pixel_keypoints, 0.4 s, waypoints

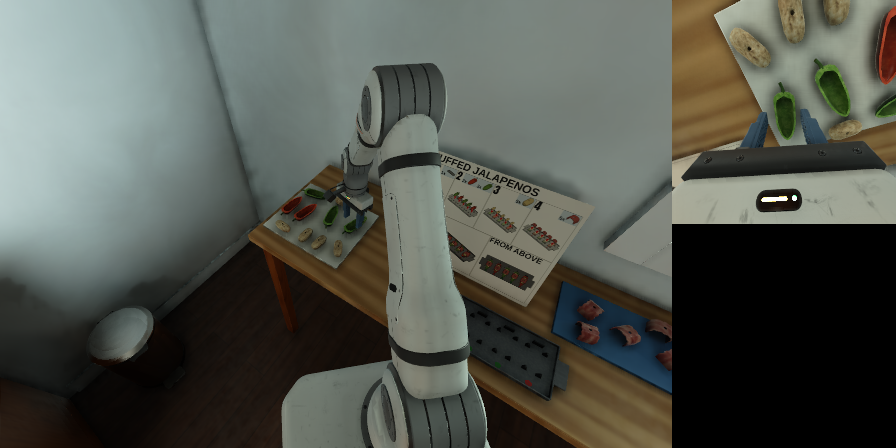R 53 -17 929, 0 66 75, -64 -58 51, 47. Base. Head -9 48. Camera 1568, 0 -66 -75

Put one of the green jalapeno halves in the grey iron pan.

R520455528524505526511488525
